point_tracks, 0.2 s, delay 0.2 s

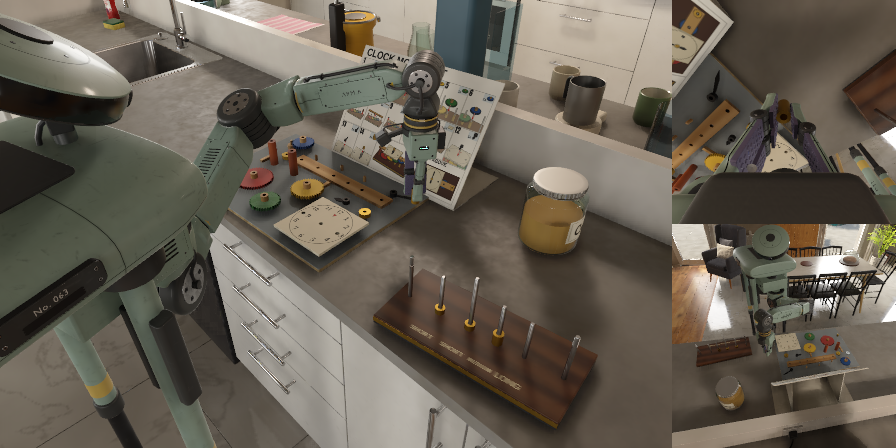R 166 -71 1069, 4 79 61, 7 61 -79, 15. Base. Camera 719, -5 -80 -60
0: (418.7, 136.6, 0.996)
1: (413.8, 184.1, 1.083)
2: (417.0, 193.5, 1.055)
base: (0.000, 0.000, 0.000)

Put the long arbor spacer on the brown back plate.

0: (454.2, 156.9, 0.891)
1: (444.8, 209.3, 0.975)
2: (451.9, 217.4, 0.953)
